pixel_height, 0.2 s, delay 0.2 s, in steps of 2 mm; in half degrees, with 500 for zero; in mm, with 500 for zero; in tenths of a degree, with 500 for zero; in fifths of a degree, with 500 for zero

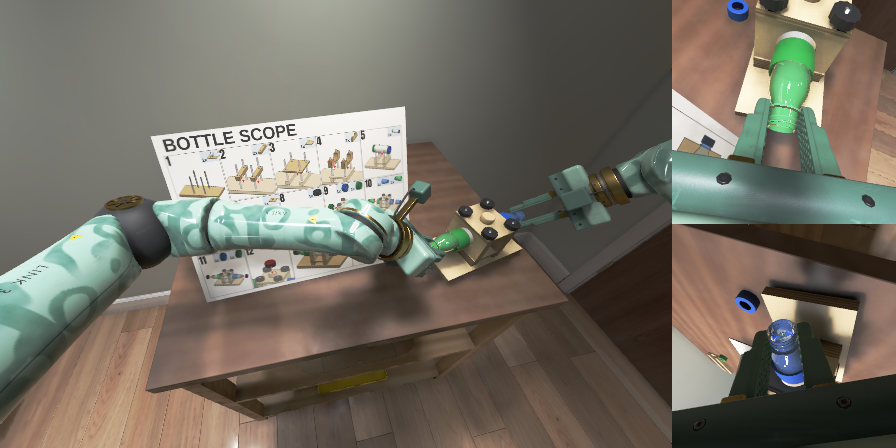R 394 391 377, -60 77 23, 34 50 -80, 24. L 183 391 292, 73 61 32, 41 -1 -91, 26. Base. Head 3 48. Camera 1222, 0 74 67, 100 0 0

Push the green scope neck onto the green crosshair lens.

R520215416500500500496 L428248416499498503496 B500500500
